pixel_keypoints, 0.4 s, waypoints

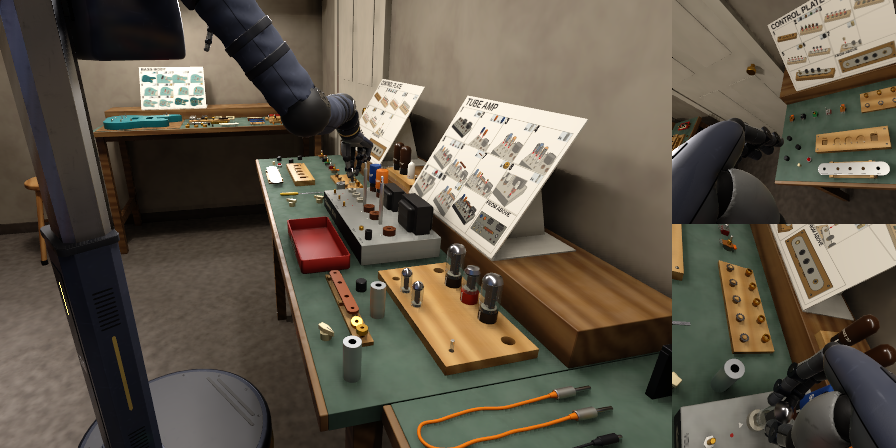R 47 -154 1244, -1 92 38, 44 -34 83, 12, tips 15 32 124, 24 57 126, 6 60 125, -10 43 56, -22 41 51. L -354 -556 1334, 0 92 38, -72 27 -64, 96, tips 15 12 123, 21 -106 124, 4 -106 125, -13 -107 122, -28 -104 102. Base. Camera 450, 0 -92 -38

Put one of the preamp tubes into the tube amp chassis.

R516366506514428510516426501t503518494i497489496m500494498r500500500l500500500 L384173500 B500500500
